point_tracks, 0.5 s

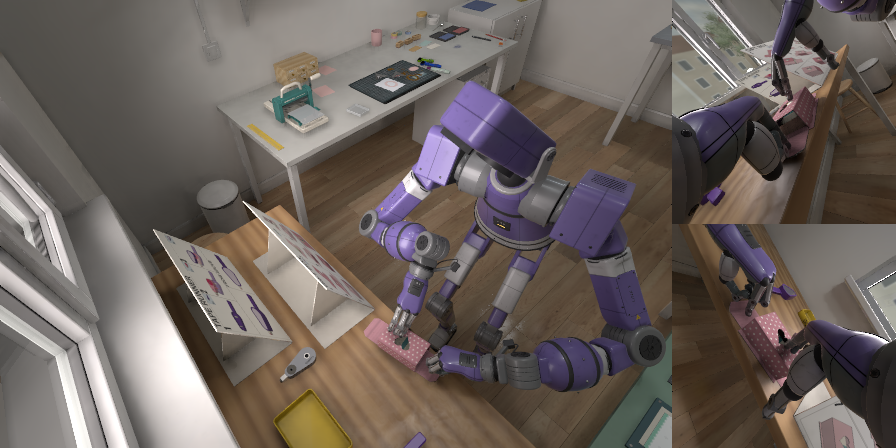R 193 261 1040, -20 68 71, -35 63 -69, 96, tips 15 -9 124, 21 102 125, 4 102 125, -13 103 121. L 258 380 978, -43 56 71, 85 52 11, 0, tips 21 -44 80, 17 -50 125, 6 -44 74, -10 -40 66. Base. Camera 1001, -9 -68 -73
0: (418.7, 292.6, 0.954)
1: (407.8, 299.7, 1.080)
2: (398.7, 332.8, 1.000)
3: (0.015, -0.009, 0.124)
4: (0.021, 0.102, 0.125)
5: (0.004, 0.102, 0.125)
6: (-0.013, 0.103, 0.121)
10: (462.8, 351.8, 0.894)
11: (435.3, 367.8, 0.979)
12: (429.1, 364.3, 0.977)
13: (0.021, -0.044, 0.080)
14: (0.017, -0.050, 0.125)
15: (0.006, -0.044, 0.074)
16: (-0.010, -0.040, 0.066)
base: (0.000, 0.000, 0.000)

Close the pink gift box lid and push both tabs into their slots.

0: (418.2, 294.1, 0.958)
1: (407.4, 300.9, 1.084)
2: (398.3, 334.0, 1.004)
3: (0.015, -0.008, 0.124)
5: (0.004, 0.103, 0.125)
10: (461.4, 352.9, 0.899)
11: (434.6, 368.7, 0.985)
12: (428.4, 365.2, 0.983)
13: (0.021, -0.044, 0.081)
14: (0.016, -0.056, 0.126)
16: (-0.010, -0.040, 0.067)
